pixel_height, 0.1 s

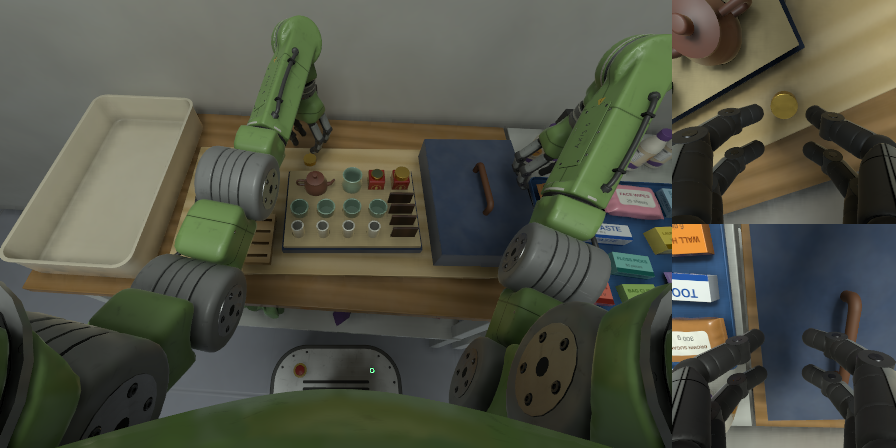R 421 525 388, 0 100 0, -100 0 2, 32, tips 19 -24 147, 18 24 147, -18 24 147, -18 -24 146. L -73 593 556, 0 100 0, -87 1 50, 36, tips 18 26 147, 18 -26 147, -18 -26 147, -18 26 147. Base. Head 0 62. Camera 687, 0 88 47, 100 0 0

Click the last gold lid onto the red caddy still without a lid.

R534176163500500500501t500500500i500500500m500500500r500500500 L308150055500501500501i500500500m500500500r500500500
